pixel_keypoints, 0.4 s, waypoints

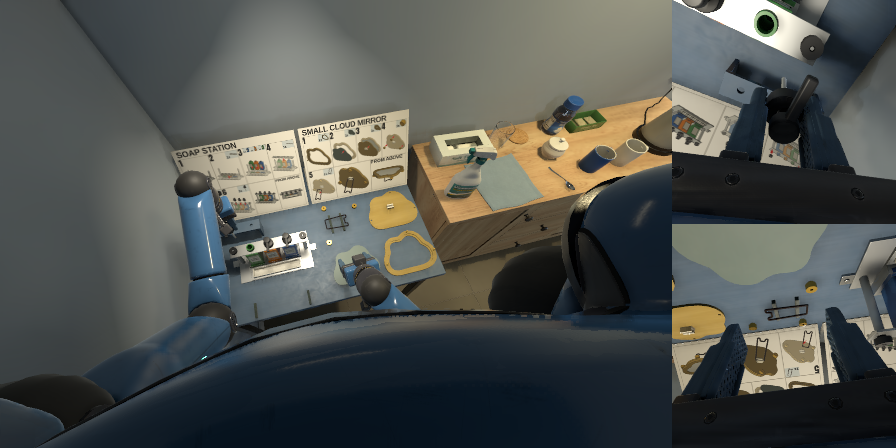R 54 116 854, -18 -19 97, -96 26 -13, 70. L -334 12 833, 0 45 89, -88 42 -22, 31. Base. Camera 951, 0 -45 -89

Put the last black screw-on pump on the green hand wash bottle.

R527574500529547500503559500 L391489476399521480411512477 B500500500
